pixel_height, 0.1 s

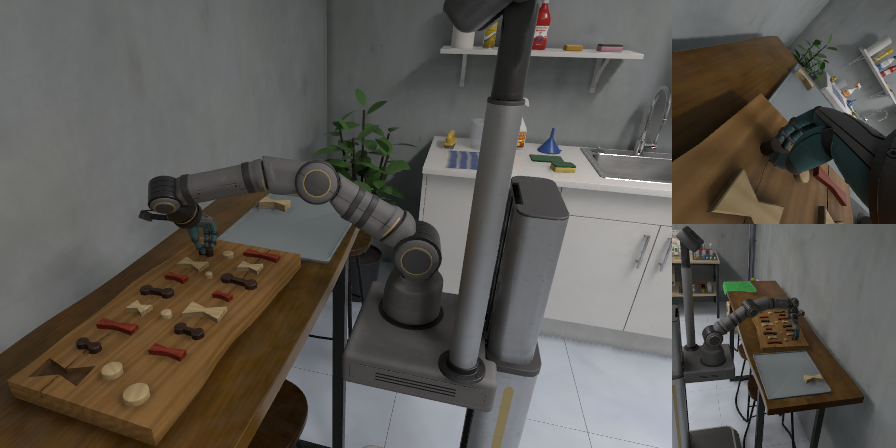R -317 527 957, 4 100 3, 35 -4 93, 9, tips 12 29 104, 20 52 104, 6 51 105. Base. Camera 580, 0 43 90, 100 -1 0

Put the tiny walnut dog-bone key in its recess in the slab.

R204248052500500500491t501506498i499497499m500497498 B500500500
